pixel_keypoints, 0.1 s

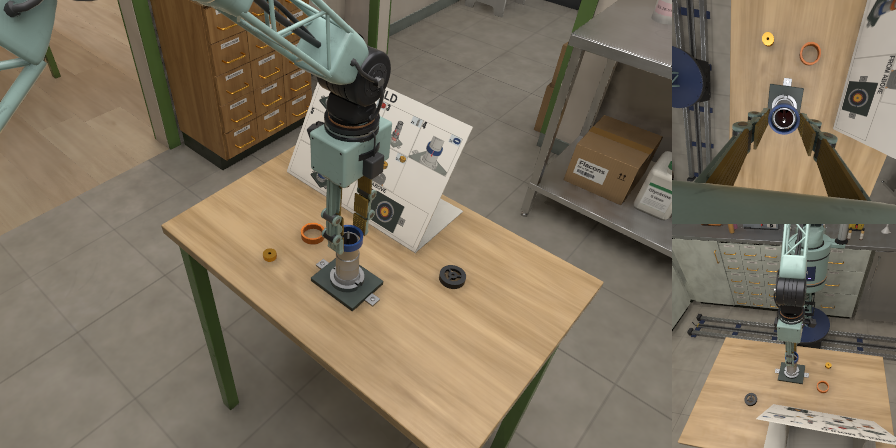R 24 14 1055, -1 72 69, 69 -50 53, 58. Camera 897, 0 -72 -69

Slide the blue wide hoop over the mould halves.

R513441503499527505524499502
